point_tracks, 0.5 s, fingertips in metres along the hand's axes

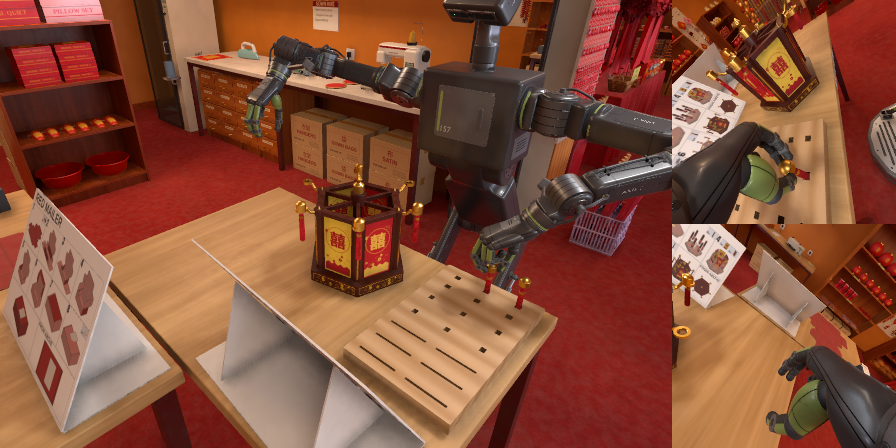R -191 -263 1176, 0 87 48, -69 35 -63, 53, tips 15 13 124, 24 80 125, 6 81 125, -10 41 66, -22 39 60. L 349 94 940, 0 86 50, 97 11 -20, 16, tips 15 -32 124, 23 -63 125, 6 -63 125, -10 -40 65, -21 -39 59. Base. Camera 626, 0 -87 -50
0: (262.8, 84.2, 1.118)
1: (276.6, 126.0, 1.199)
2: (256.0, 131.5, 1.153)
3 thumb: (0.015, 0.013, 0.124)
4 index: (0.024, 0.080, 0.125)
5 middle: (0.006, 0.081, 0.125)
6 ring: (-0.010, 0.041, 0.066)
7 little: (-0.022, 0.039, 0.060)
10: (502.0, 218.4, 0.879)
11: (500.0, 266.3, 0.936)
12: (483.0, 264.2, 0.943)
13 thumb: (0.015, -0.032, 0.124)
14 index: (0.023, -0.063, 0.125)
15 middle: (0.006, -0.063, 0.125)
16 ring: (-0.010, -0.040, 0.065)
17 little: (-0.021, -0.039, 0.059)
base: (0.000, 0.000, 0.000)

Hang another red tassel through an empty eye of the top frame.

0: (262.7, 84.2, 1.118)
1: (276.6, 126.0, 1.199)
2: (255.9, 131.6, 1.153)
4 index: (0.024, 0.081, 0.125)
7 little: (-0.021, 0.039, 0.059)
10: (506.2, 200.4, 0.858)
11: (500.0, 250.1, 0.916)
12: (490.2, 248.9, 0.920)
13 thumb: (0.017, -0.050, 0.118)
14 index: (0.022, -0.052, 0.122)
15 middle: (0.006, -0.054, 0.122)
16 ring: (-0.010, -0.040, 0.059)
17 little: (-0.021, -0.039, 0.054)
